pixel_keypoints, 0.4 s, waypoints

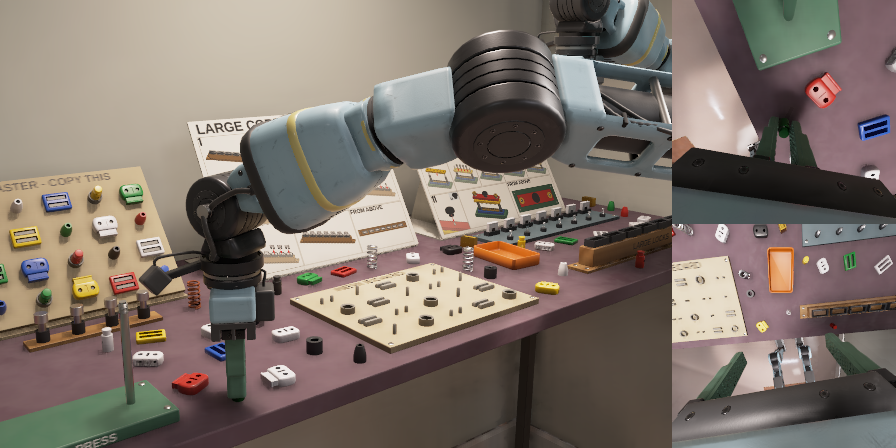R 388 -155 1200, 0 97 24, 71 -17 68, 110. L -113 180 827, 0 97 24, -12 -24 96, 17. Base. Camera 397, 0 -97 -24

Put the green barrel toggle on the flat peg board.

R736249500 L396571497400712492399729502
